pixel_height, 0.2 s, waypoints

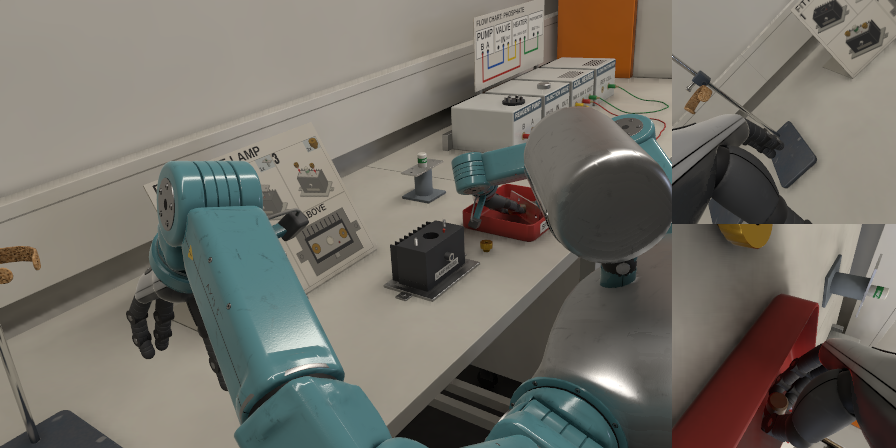R 331 569 1354, 81 55 21, -35 16 92, 16, tips 15 31 124, 24 62 126, 6 61 125. L -187 371 569, 0 100 0, 75 0 -66, 96, tips 15 12 123, 21 -106 124, 4 -106 125. Base. Camera 603, -4 39 92, 99 10 0

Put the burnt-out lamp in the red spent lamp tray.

R513208032500500500502t500499500i499502500m500502501 L189359232 B500500500
